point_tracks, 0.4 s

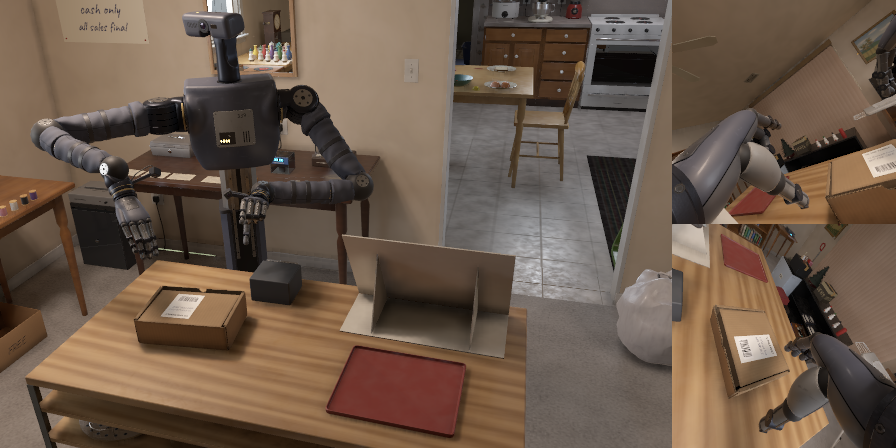R -505 59 1608, 8 93 36, 57 26 -78, 96, tips 15 -12 123, 21 106 124, 4 106 125, -13 106 122, -28 102 103. L -254 19 1673, -9 86 -50, -4 50 87, 71, tips 15 11 123, 16 -105 124, 6 -43 74, -10 -41 66, -21 -39 59. Base. Camera 945, -3 -90 -43
0: (136.4, 202.7, 1.565)
1: (138.4, 239.2, 1.653)
2: (152.3, 251.7, 1.563)
3: (0.015, -0.012, 0.123)
4: (0.021, 0.106, 0.124)
5: (0.004, 0.106, 0.125)
6: (-0.013, 0.106, 0.122)
7: (-0.028, 0.102, 0.103)
10: (250.2, 193.5, 1.733)
11: (244.8, 237.6, 1.712)
12: (241.7, 221.7, 1.634)
13: (0.015, 0.011, 0.123)
14: (0.016, -0.105, 0.124)
15: (0.006, -0.043, 0.074)
16: (-0.010, -0.041, 0.066)
17: (-0.021, -0.039, 0.059)
base: (0.000, 0.000, 0.000)

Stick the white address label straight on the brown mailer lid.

0: (136.6, 203.3, 1.564)
1: (138.4, 239.6, 1.653)
2: (152.5, 252.3, 1.562)
3: (0.016, -0.012, 0.123)
7: (-0.028, 0.105, 0.102)
10: (250.2, 193.9, 1.732)
11: (244.9, 238.1, 1.712)
12: (241.8, 222.1, 1.633)
13: (0.015, 0.012, 0.123)
17: (-0.022, -0.039, 0.059)
